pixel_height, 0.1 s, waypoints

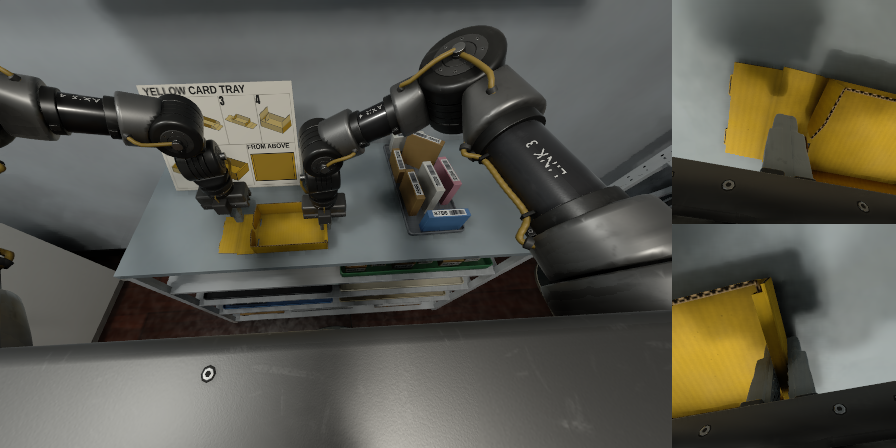R -31 565 349, 0 100 0, 100 0 7, 9. L -274 526 351, 0 100 0, 100 0 8, 0. Base. Head -3 58. Camera 582, 0 85 53, 100 0 0

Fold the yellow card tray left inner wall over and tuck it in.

R325225013500500499492 L231216064501500490500 B500500500 E503498
